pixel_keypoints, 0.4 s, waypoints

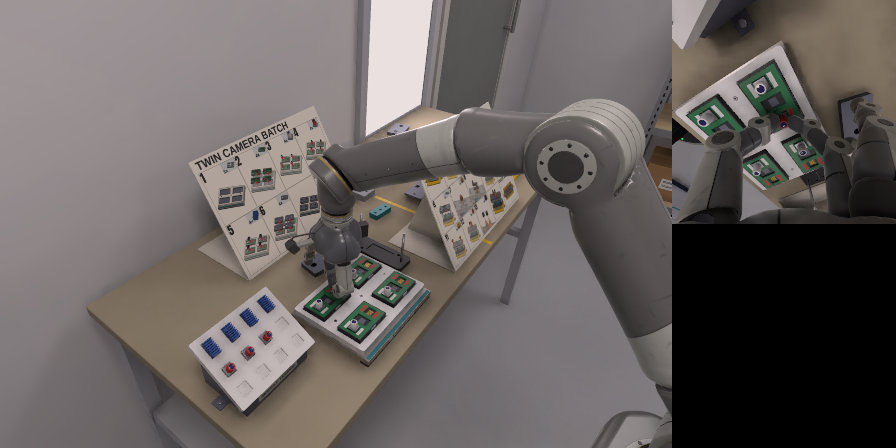R -1 127 969, -2 78 63, -34 -60 73, 8, tips 0 -18 176, 30 95 177, 0 14 178, -30 102 174. Base. Camera 739, 0 -81 -59

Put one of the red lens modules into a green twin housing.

R498525499499593502496584496t500509496i500500499m500486494r500507495 B499500500
